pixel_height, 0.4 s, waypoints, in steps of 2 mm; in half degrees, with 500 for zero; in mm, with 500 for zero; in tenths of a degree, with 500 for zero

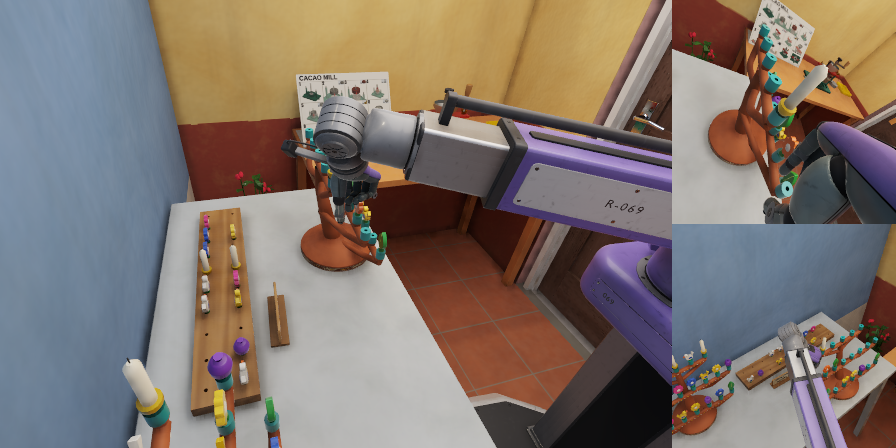R 33 396 574, -3 100 -5, 35 6 93, 13, tips 15 25 122, 15 70 123, 6 37 87, -9 31 78, -19 32 71. Base. Camera 1468, 2 60 80, 100 -4 0

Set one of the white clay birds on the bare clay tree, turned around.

R304268501492556504501t500500500i501499500m500500500r500500500l501500500 B500500500
